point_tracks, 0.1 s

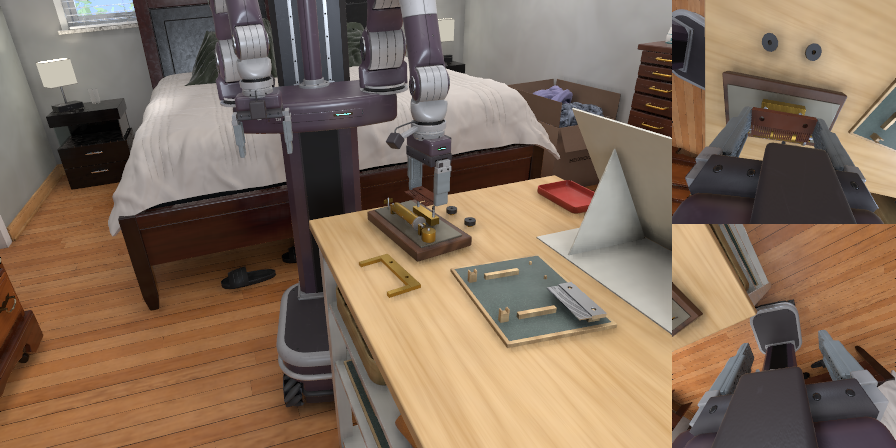R -156 -168 1067, 7 89 45, -100 8 0, 94. L 195 -70 1016, 7 89 45, 39 39 -83, 87. Base. Camera 505, -7 -89 -45
0: (257.2, 93.6, 1.012)
1: (290.6, 145.8, 1.067)
2: (239.7, 150.1, 1.066)
10: (427.4, 135.4, 0.961)
11: (441.0, 199.1, 0.971)
12: (413.3, 182.1, 1.061)
base: (0.000, 0.000, 0.000)

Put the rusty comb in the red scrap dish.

0: (257.4, 93.5, 1.012)
1: (290.7, 145.7, 1.067)
2: (239.8, 150.0, 1.066)
10: (441.2, 129.4, 0.963)
11: (452.6, 192.1, 0.978)
12: (427.5, 177.3, 1.058)
base: (0.000, 0.000, -0.001)
